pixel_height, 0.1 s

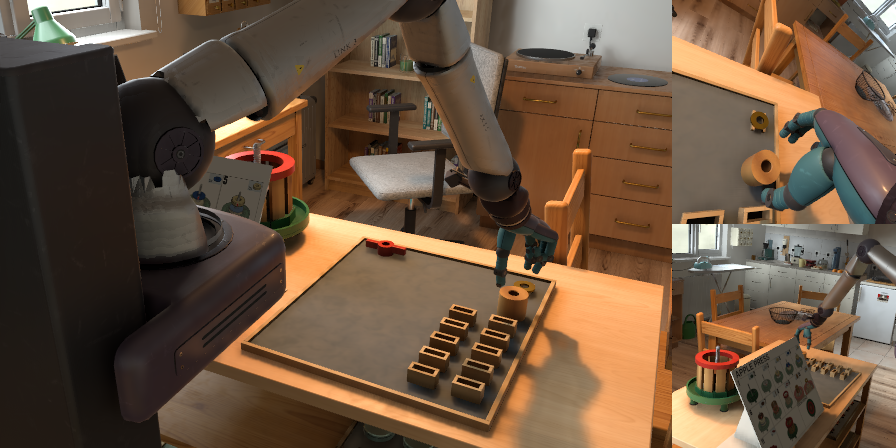R 319 556 1031, 0 100 0, 78 0 62, 70, tips 15 4 124, 23 89 126, 6 89 125, -10 40 66, -21 39 59. Base. Camera 651, 0 41 91, 100 -1 0

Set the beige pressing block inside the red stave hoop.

R514282073t500500500i500500500m500500500r500500500l501500500
